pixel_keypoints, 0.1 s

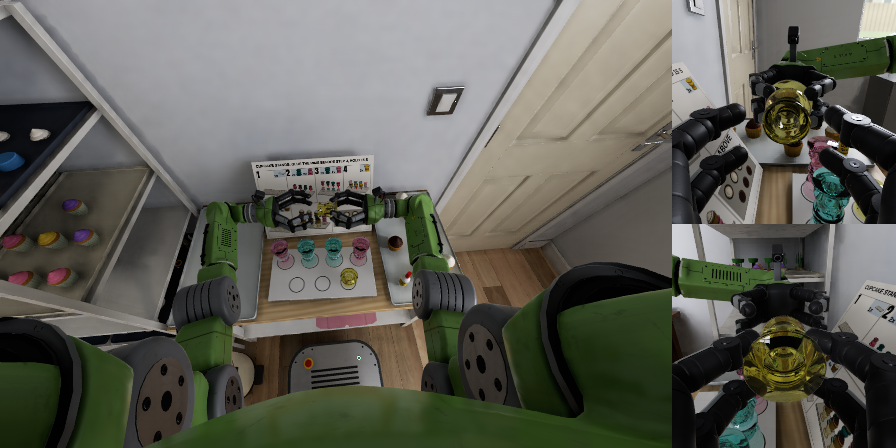R -6 -44 685, -100 2 2, -1 -84 54, 30, tips 19 -24 146, 18 22 146, -18 20 145, -18 -19 146. L -87 -44 681, 100 -7 5, 9 83 -54, 56, tips 19 36 146, 18 -36 146, -18 -36 146, -18 36 147. Base. Camera 786, 0 -55 -84

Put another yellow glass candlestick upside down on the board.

R537475492498487502498473489t500512496i500481494m500483494r500517494 L427481500467490505466464498t500500500i500499500m500500500r500500500 B500500500
